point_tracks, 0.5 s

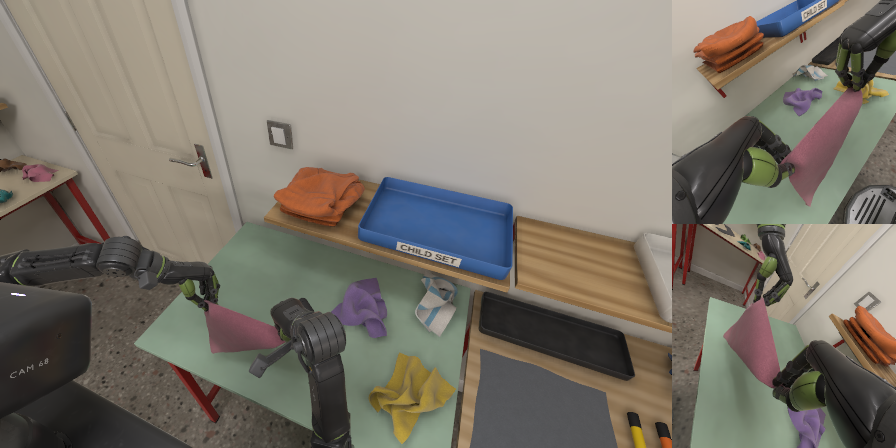R -108 244 715, -8 65 75, -54 -67 52, 0, tips 15 37 125, 23 49 125, 4 52 127, -13 47 121, -28 49 109. L -301 189 778, 20 86 47, -74 45 -51, 0, tips 15 -37 125, 22 -54 127, 4 -50 127, -12 -47 122, -28 -49 110. Base. Camera 923, 0 -75 -67
0: (283.9, 309.4, 0.625)
1: (287.9, 338.2, 0.710)
2: (283.8, 330.5, 0.720)
3: (0.015, 0.037, 0.125)
4: (0.023, 0.049, 0.125)
5: (0.004, 0.052, 0.127)
6: (-0.013, 0.047, 0.121)
7: (-0.028, 0.049, 0.109)
10: (188.1, 261.8, 0.722)
11: (205.0, 304.7, 0.773)
12: (212.8, 299.9, 0.783)
13: (0.015, -0.037, 0.125)
14: (0.022, -0.054, 0.127)
15: (0.004, -0.050, 0.127)
16: (-0.012, -0.047, 0.122)
17: (-0.028, -0.049, 0.110)
base: (0.000, 0.000, 0.000)

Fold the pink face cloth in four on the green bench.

0: (286.3, 306.1, 0.632)
1: (287.9, 332.8, 0.720)
2: (283.2, 325.5, 0.729)
3: (0.017, 0.060, 0.116)
4: (0.020, 0.037, 0.121)
5: (0.004, 0.044, 0.122)
6: (-0.013, 0.048, 0.121)
7: (-0.028, 0.050, 0.109)
10: (190.6, 260.0, 0.722)
11: (205.6, 300.6, 0.781)
12: (212.9, 295.5, 0.793)
13: (0.018, -0.061, 0.116)
14: (0.020, -0.038, 0.120)
15: (0.005, -0.040, 0.122)
